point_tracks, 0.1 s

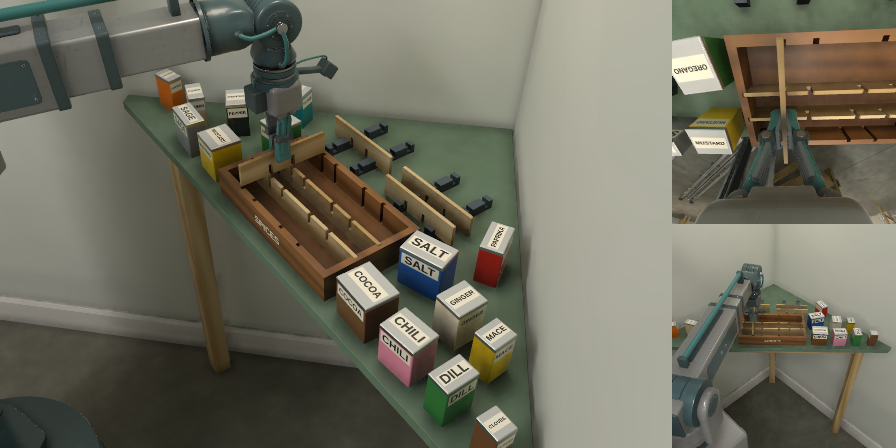R -90 -120 1069, 0 75 67, 59 54 -60, 5. Camera 711, 0 -75 -66
0: (274.9, 83.4, 0.989)
1: (275.0, 145.5, 1.076)
2: (283.3, 152.8, 1.061)

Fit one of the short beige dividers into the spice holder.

0: (273.8, 85.4, 0.992)
1: (275.4, 148.3, 1.078)
2: (281.9, 154.0, 1.065)
